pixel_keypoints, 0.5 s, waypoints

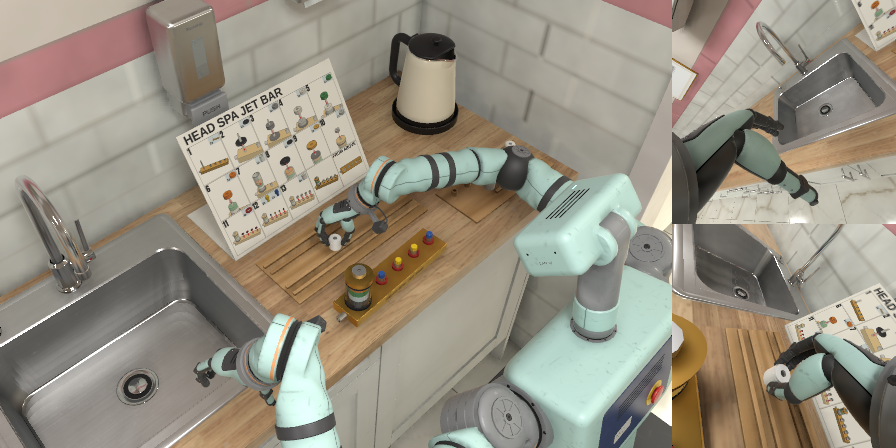R 0 34 1371, 1 68 73, -98 -12 13, 19, tips 13 24 104, 20 56 105, 5 56 105. L -139 235 940, 0 68 73, 93 27 -26, 81, tips 13 10 103, 18 -89 104, 3 -90 105. Base. Camera 1118, -1 -68 -73

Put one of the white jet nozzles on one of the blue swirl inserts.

R534481476537547475528538480t502515496i499492498m500494498 L392673500 B500500500
